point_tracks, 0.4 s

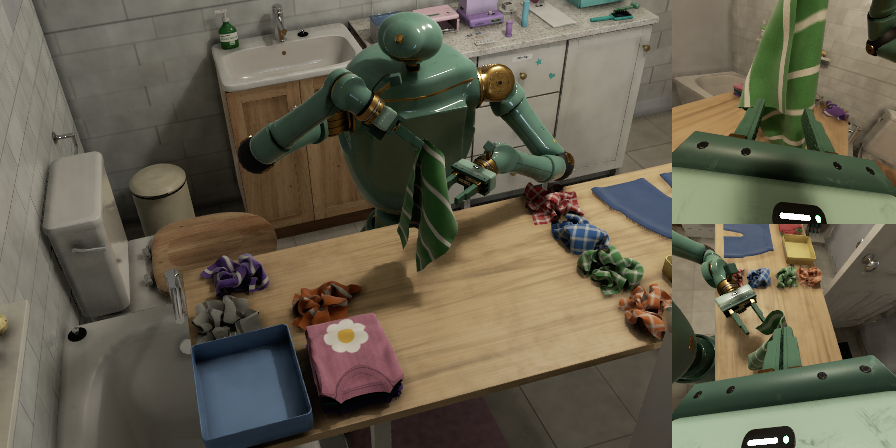R 182 -184 1571, 79 52 34, 22 28 -94, 2. L 283 -74 1737, -73 49 -48, -68 -42 61, 52. Base. Camera 1243, -7 -78 -62
0: (374.7, 111.6, 1.531)
1: (413.9, 141.0, 1.581)
2: (417.0, 142.6, 1.561)
10: (478.3, 171.6, 1.795)
11: (437.1, 187.8, 1.759)
12: (459.4, 198.9, 1.715)
base: (0.000, 0.000, 0.000)

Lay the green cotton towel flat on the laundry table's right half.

0: (374.5, 111.6, 1.531)
1: (413.9, 140.9, 1.580)
2: (416.7, 142.4, 1.562)
10: (473.1, 175.6, 1.785)
11: (431.7, 192.0, 1.749)
12: (453.9, 203.3, 1.706)
